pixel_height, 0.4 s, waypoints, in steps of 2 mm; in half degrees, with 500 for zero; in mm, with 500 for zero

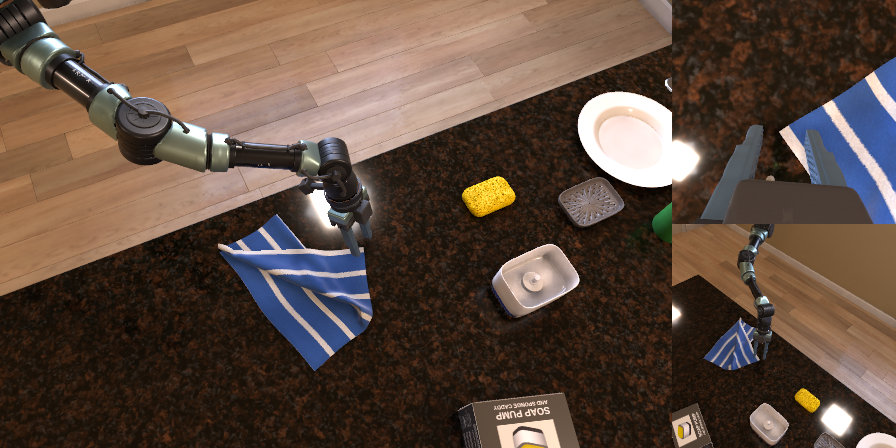R 117 1002 459, 29 94 -18, -52 0 -85, 36. Camera 1941, 6 89 44, 100 -7 0

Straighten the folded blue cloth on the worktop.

R360246465500500500500
